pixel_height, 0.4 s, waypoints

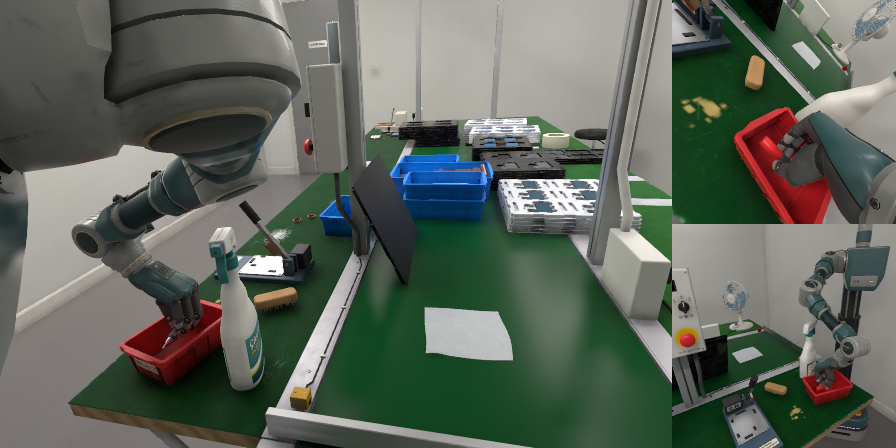R -329 431 647, -5 100 -1, 100 5 -6, 9, tips 15 32 124, 21 58 126, 5 56 124, -12 52 122, -28 54 109. Camera 485, -3 36 93, 100 7 0

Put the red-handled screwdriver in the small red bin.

R186337019500499500491t499512496i500493497m500497498r499499499l500501500
